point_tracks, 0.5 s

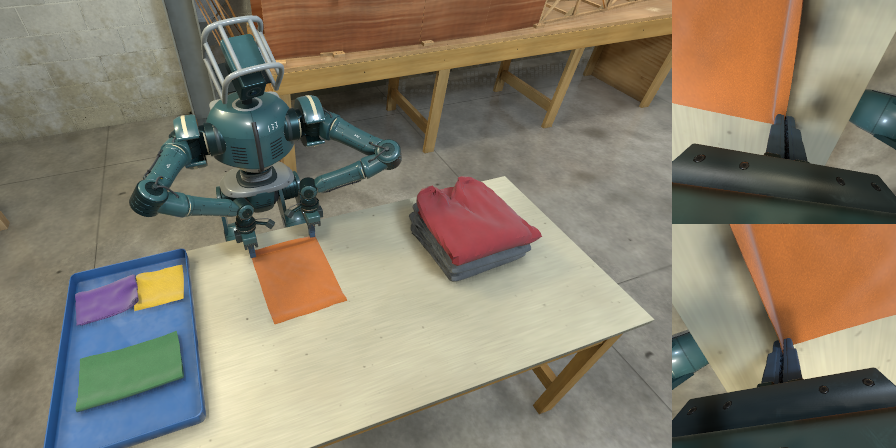R -306 108 1482, 3 76 64, 33 60 -73, 2. L -93 35 1552, 2 77 64, -32 -60 73, 2. Base. Camera 1938, 0 -71 -70
0: (245.9, 227.8, 1.405)
1: (251.0, 250.6, 1.490)
2: (252.0, 254.6, 1.474)
10: (308.8, 207.3, 1.476)
11: (310.0, 230.5, 1.560)
12: (311.6, 234.1, 1.544)
base: (0.000, 0.000, 0.000)

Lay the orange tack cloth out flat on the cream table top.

0: (247.0, 229.5, 1.404)
1: (250.8, 248.7, 1.501)
2: (252.9, 256.4, 1.474)
10: (308.5, 210.4, 1.475)
11: (308.5, 229.8, 1.573)
12: (311.5, 236.8, 1.546)
